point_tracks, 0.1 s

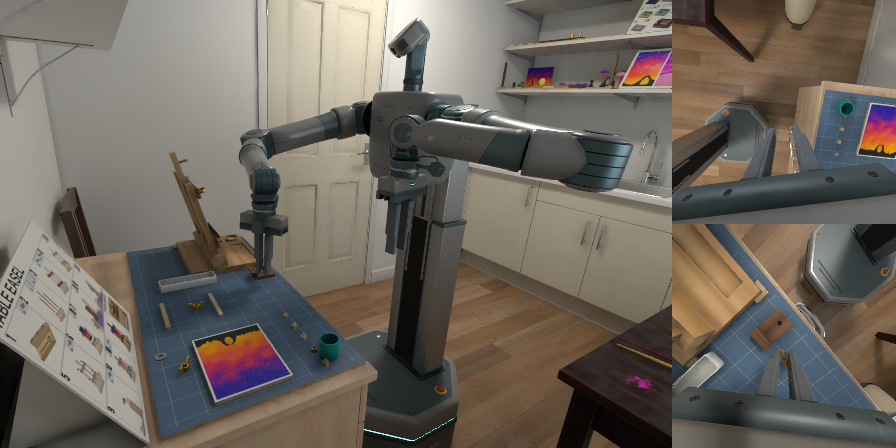R -211 131 1082, -7 95 30, 95 16 -27, 14. L 140 52 866, -5 95 31, -69 19 -70, 30. Base. Camera 1324, 5 -95 -31
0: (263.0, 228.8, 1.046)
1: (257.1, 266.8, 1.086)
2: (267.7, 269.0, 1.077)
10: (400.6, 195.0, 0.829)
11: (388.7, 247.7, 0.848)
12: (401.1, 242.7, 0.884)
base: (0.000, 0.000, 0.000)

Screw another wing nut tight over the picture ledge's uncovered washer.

0: (263.7, 210.3, 1.091)
1: (252.3, 247.9, 1.114)
2: (258.7, 249.6, 1.114)
10: (400.5, 194.8, 0.829)
11: (388.6, 247.5, 0.849)
12: (401.1, 242.5, 0.884)
